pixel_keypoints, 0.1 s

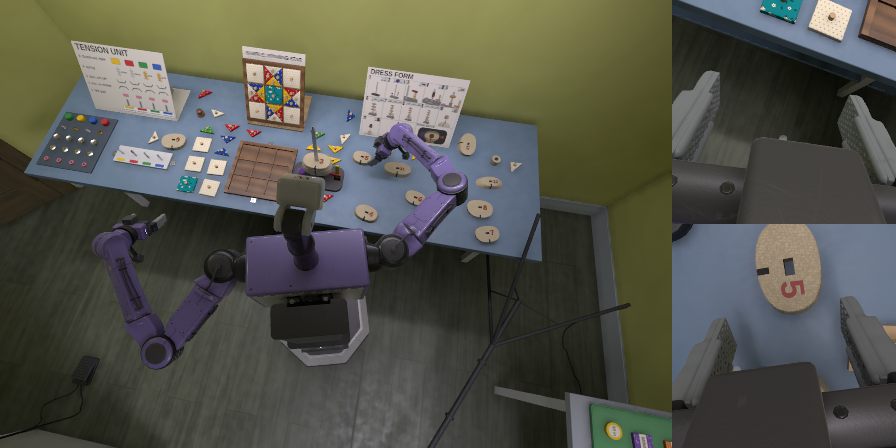R 165 -302 1461, -40 20 89, 33 -88 34, 83. L -657 -19 1173, 1 -41 91, 100 0 -1, 94. Base. Camera 1331, -1 -36 -93

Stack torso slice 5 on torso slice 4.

R552379501534410501541381501 L293513500 B500500500
